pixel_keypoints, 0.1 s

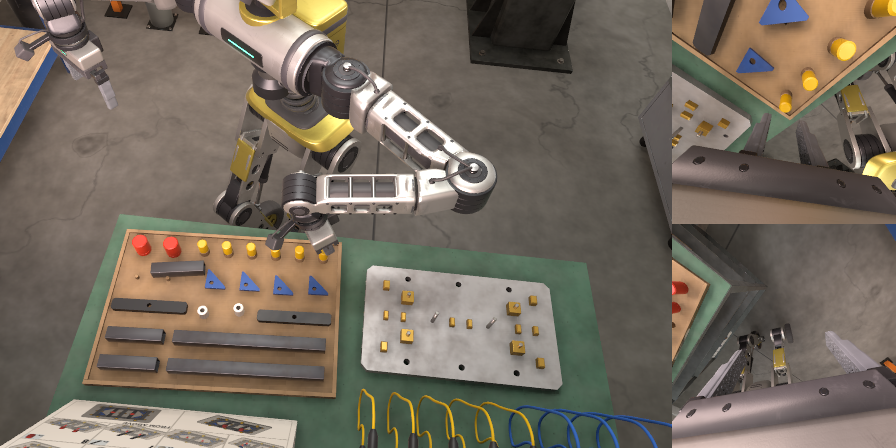R -506 -285 1082, -6 52 85, -75 -59 31, 110. L -24 35 1073, 18 41 89, -42 -79 45, 36. Base. Camera 1032, 6 -52 -85

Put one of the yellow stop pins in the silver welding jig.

L474494514481514512492546512 B500500500
